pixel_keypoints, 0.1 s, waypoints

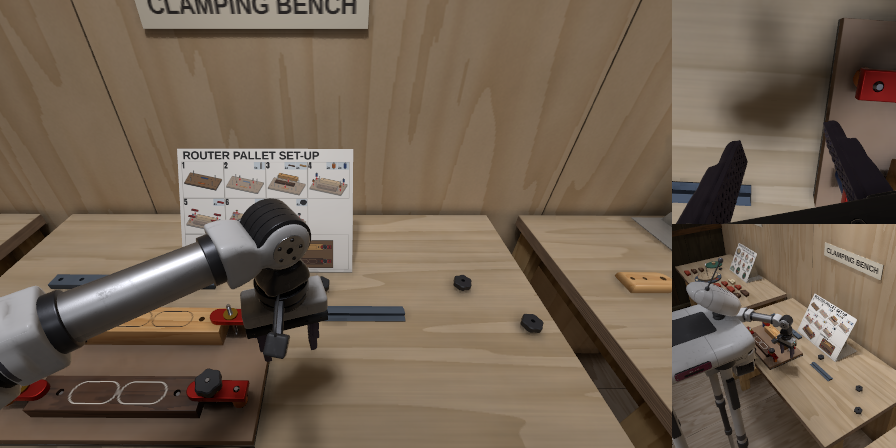R -71 190 504, -1 80 60, -96 17 -23, 60. Base. Head 0 37. Camera 581, 0 -80 -60

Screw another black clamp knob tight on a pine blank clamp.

R502592545522651550480684528 B500500500 E496500
